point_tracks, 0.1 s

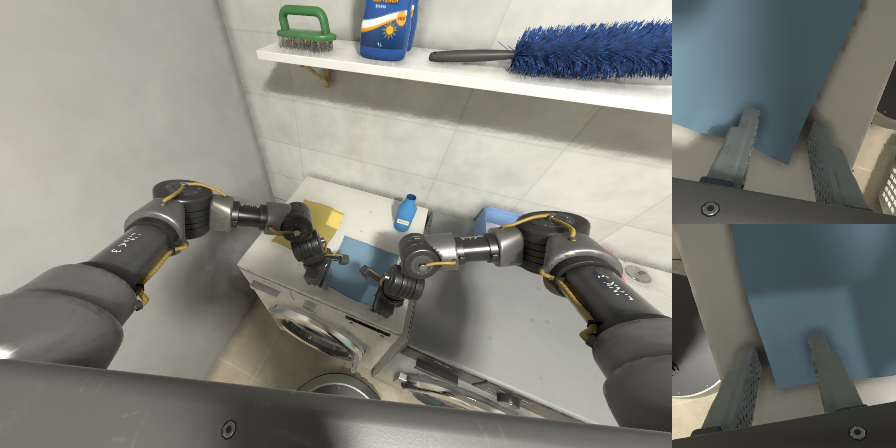R 124 244 699, -16 52 84, 39 -75 54, 37. L -29 188 746, 22 63 74, -33 77 -55, 37. Base. Head 5 50. Camera 1007, 0 -64 -76
0: (389.0, 291.0, 0.598)
1: (372.1, 309.9, 0.684)
2: (377.5, 292.7, 0.714)
10: (316.0, 261.2, 0.657)
11: (323.1, 287.4, 0.730)
12: (329.1, 271.8, 0.762)
base: (0.000, 0.000, 0.000)
head: (0.089, 0.871)

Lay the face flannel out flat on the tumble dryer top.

0: (389.1, 290.0, 0.600)
1: (372.5, 308.4, 0.687)
2: (377.5, 292.2, 0.716)
10: (316.4, 260.5, 0.660)
11: (323.7, 286.2, 0.734)
12: (329.3, 271.5, 0.764)
